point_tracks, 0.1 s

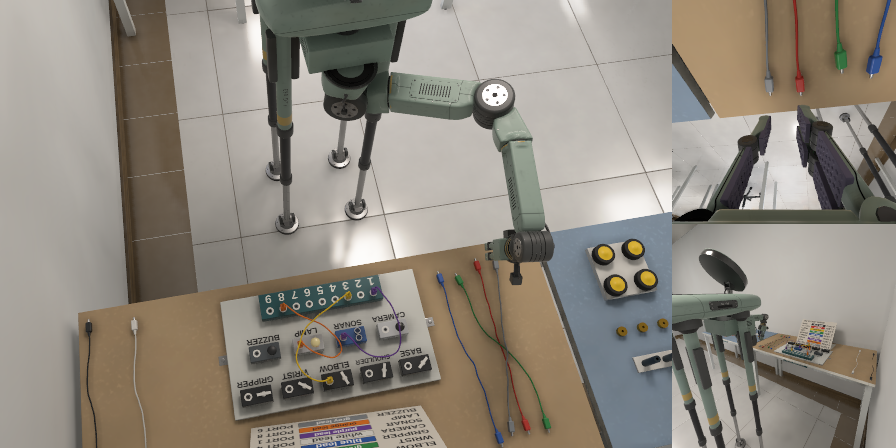R 419 71 1551, -5 9 99, -100 3 -5, 30. Base. Camera 1533, 6 -40 -92
0: (512.3, 248.3, 1.431)
1: (505.7, 250.0, 1.552)
2: (486.7, 250.7, 1.549)
base: (0.000, 0.000, 0.000)

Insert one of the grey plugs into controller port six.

0: (514.5, 265.2, 1.445)
1: (508.5, 256.3, 1.565)
2: (489.6, 256.2, 1.563)
